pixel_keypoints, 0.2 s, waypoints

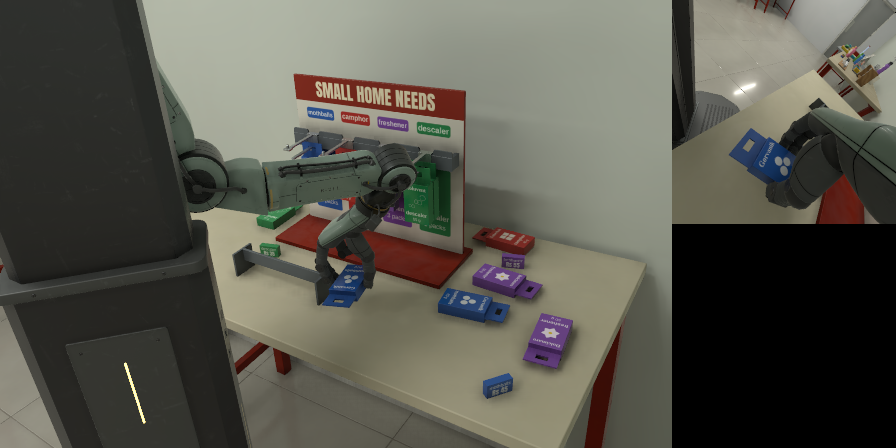R 28 110 1228, 20 88 44, -90 -2 44, 52, tips 20 19 149, 31 90 150, 8 90 150, -14 51 68. Base. Camera 1522, -9 -88 -47

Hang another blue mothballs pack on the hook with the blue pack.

R492495507523571505498574499t501516498i499493499m500491498r500500500 B500500500
